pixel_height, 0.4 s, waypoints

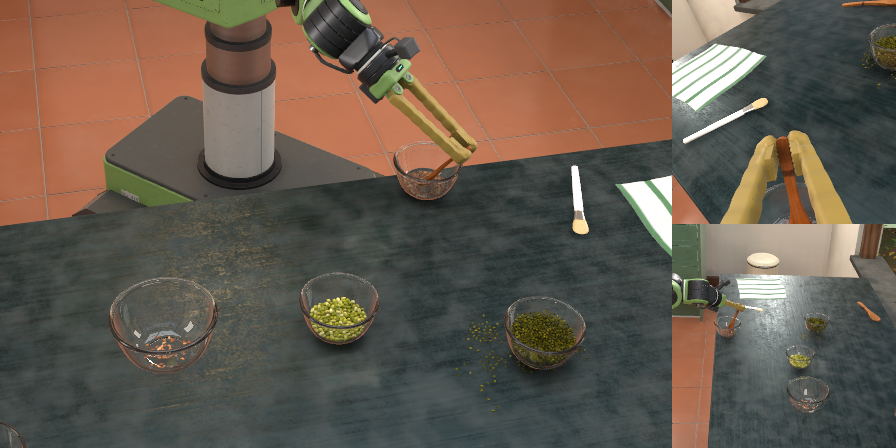R 218 968 1315, 74 55 -39, -47 1 -88, 7. Camera 1075, 2 65 76, 100 -3 0

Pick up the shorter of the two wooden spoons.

R457129135494500490499
